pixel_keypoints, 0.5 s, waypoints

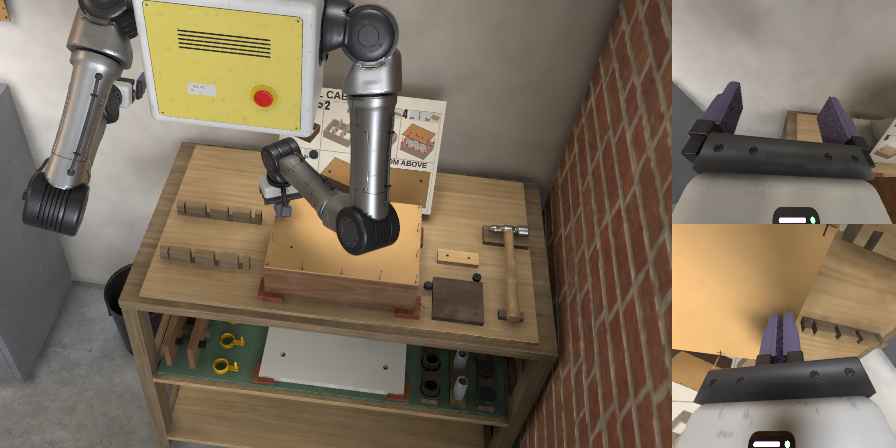R -136 -37 1785, -6 69 72, -94 20 -28, 4. L -505 -343 1698, 5 -56 83, 99 16 4, 94. Base. Camera 1416, 5 -69 -73

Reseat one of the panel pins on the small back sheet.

R445424499451478498439477501 L269312500 B500500500
